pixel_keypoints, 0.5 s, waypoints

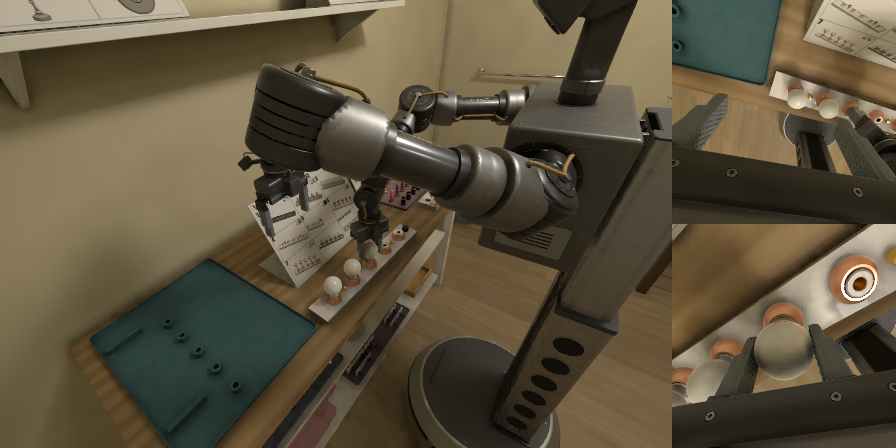R 108 88 958, 7 81 59, 87 -34 36, 51. L -114 -14 714, 7 81 59, 58 -51 63, 110. Base. Camera 722, -7 -81 -59

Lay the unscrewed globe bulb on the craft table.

R532494500533549487531531512 L442421500 B500500500
